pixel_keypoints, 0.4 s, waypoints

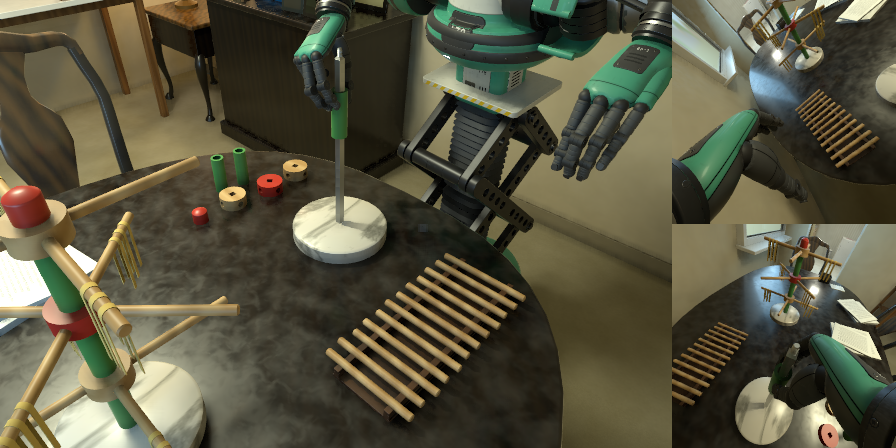R 4 -210 821, 29 89 36, -68 45 -57, 21, tips 14 27 124, 24 63 125, 6 63 125, -10 43 56, -22 42 51. L 328 -98 635, 0 79 61, 78 -39 50, 96, tips 15 12 123, 21 -106 124, 4 -106 125, -13 -107 122, -28 -104 102. Base. Camera 627, 0 -79 -61

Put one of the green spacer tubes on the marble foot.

R482312593506403582497411594t501511497i499495499m500495498r500500500l501499500 L780250500 B500500500
